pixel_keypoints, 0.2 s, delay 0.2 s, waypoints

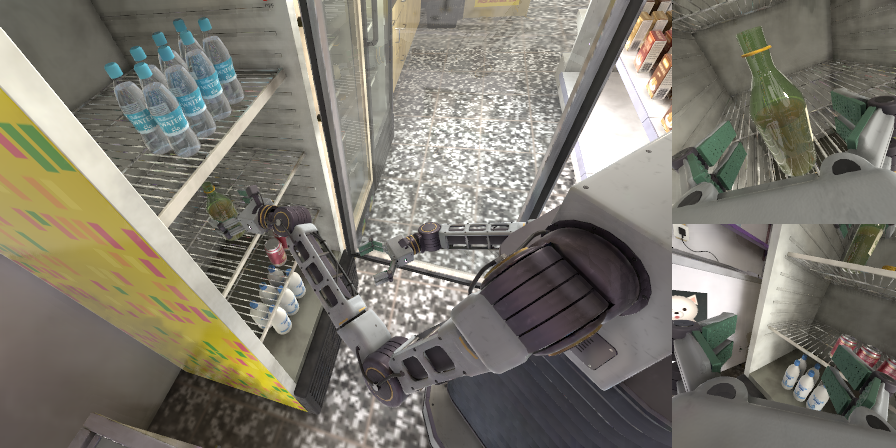R 99 133 1054, -92 40 -6, -34 -69 64, 112. L -300 -37 920, -83 -13 54, 45 -72 53, 112. Camera 1731, -14 -64 -75

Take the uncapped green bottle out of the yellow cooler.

R563538500 L415487518401456516371504517
